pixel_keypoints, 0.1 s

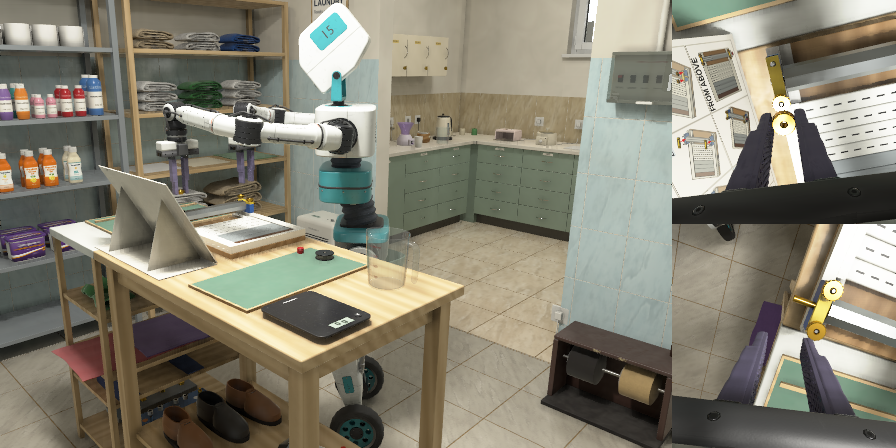R -343 -172 2187, 0 96 27, -57 22 -79, 38. L -521 -113 1914, 0 97 26, 76 -17 63, 24. Base. Camera 572, 1 -96 -26

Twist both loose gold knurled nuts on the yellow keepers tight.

R407387492411432493403435490 L336396515344447513334450517 B500500500
